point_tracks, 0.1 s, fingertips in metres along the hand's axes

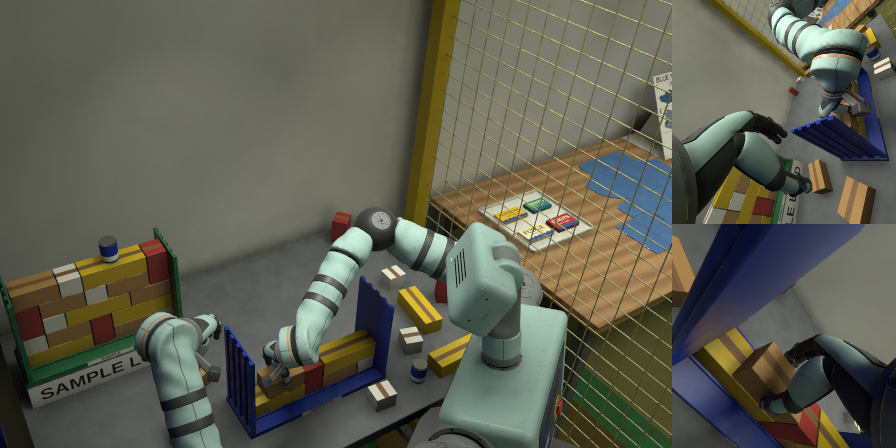R -118 315 1455, 8 76 64, -55 -51 67, 45, tips 13 9 105, 18 66 105, 3 67 106. L -233 227 1239, -11 65 76, -30 70 -65, 62, tips 13 -2 104, 18 -76 105, 3 -76 105. Base. Camera 1188, 5 -82 -58
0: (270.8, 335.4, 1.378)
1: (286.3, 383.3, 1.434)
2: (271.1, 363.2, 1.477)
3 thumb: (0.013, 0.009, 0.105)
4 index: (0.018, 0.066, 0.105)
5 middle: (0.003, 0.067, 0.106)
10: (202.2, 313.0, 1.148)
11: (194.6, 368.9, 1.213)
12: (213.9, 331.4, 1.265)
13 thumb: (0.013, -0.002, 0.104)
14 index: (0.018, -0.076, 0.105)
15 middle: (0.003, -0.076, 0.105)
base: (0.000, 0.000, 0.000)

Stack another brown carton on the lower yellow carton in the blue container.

0: (271.3, 335.8, 1.381)
1: (285.0, 381.2, 1.441)
2: (273.2, 365.7, 1.475)
3 thumb: (0.013, 0.013, 0.105)
4 index: (0.018, 0.063, 0.105)
5 middle: (0.003, 0.065, 0.106)
10: (202.2, 313.0, 1.148)
11: (194.5, 369.1, 1.212)
12: (213.9, 331.3, 1.265)
